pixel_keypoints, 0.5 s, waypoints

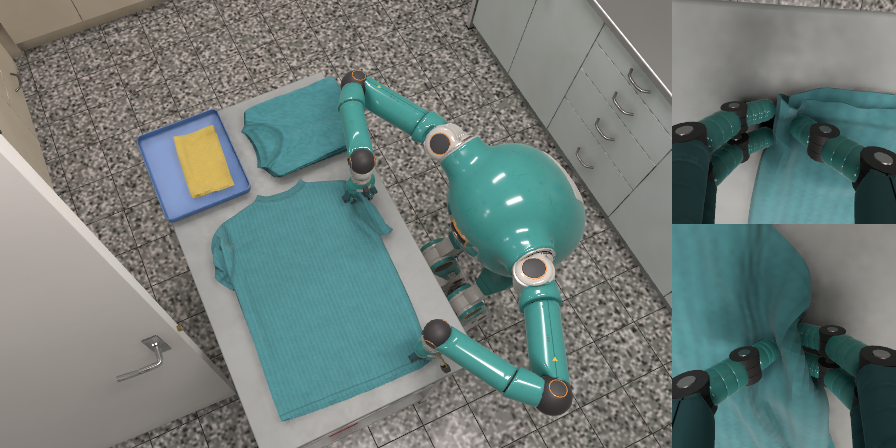R 72 -79 1976, -1 41 91, 90 -39 18, 9, tips 0 -13 143, 12 14 145, -12 14 145. L 254 366 1780, 1 40 92, -91 39 -16, 10, tips 0 13 142, 12 -14 145, -12 -14 145. Base. Camera 1794, -1 -40 -92

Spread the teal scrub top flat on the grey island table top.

R523435502519464502525460501t500501501i500497500m500497500 L594678502581697501595686503t500512505i500493504m500494503 B500500500
